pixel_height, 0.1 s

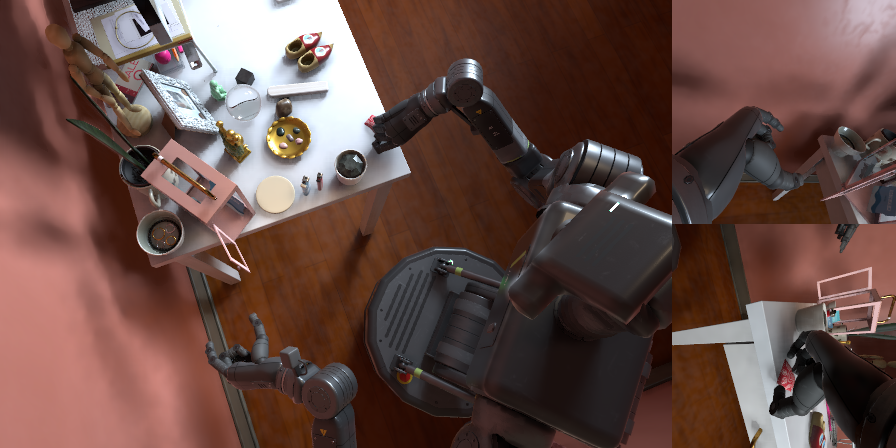R 114 1005 437, -41 84 34, -63 0 -77, 30, tips 16 16 107, 16 78 108, 6 43 74, -10 41 66, -21 39 60. L -186 893 -11, -45 55 70, 84 0 54, 52, tips 15 -1 124, 15 -92 125, 6 -44 74, -10 -40 66, -21 -39 59. Camera 1005, 0 98 21, 100 0 0

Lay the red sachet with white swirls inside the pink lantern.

R383130000500500500493t501505500i500495500m500500500r500500500l501500499 L231333111500500500501t501500500i500500500m500500500l500500500
